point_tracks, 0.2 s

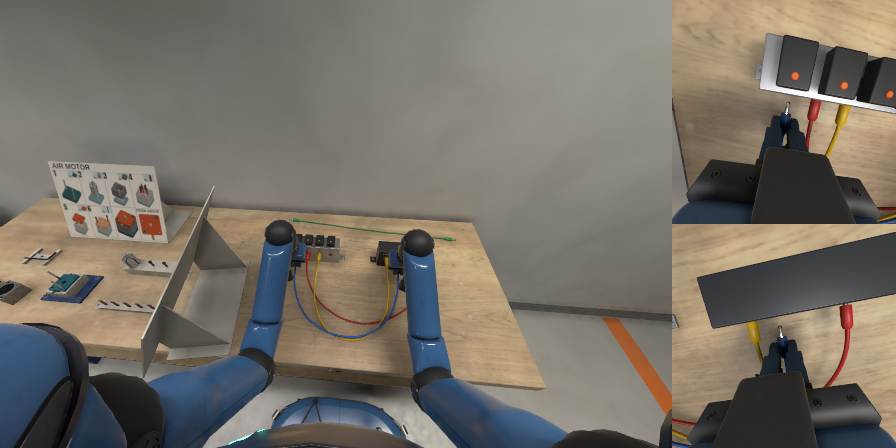R 210 156 770, 3 47 88, 100 6 -6, 13. L -139 133 792, 3 48 88, 100 6 -6, 13. Base. Camera 723, 0 -69 -73
0: (406.1, 257.0, 0.664)
1: (392.4, 268.9, 0.771)
2: (402.1, 269.6, 0.769)
10: (287.8, 248.1, 0.687)
11: (299.7, 261.6, 0.791)
12: (290.5, 261.0, 0.793)
base: (0.000, 0.000, 0.000)

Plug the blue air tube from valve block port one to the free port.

0: (407.3, 255.7, 0.666)
1: (395.3, 267.8, 0.772)
2: (401.4, 268.3, 0.771)
10: (287.0, 247.0, 0.689)
11: (297.1, 260.5, 0.793)
12: (291.5, 260.1, 0.795)
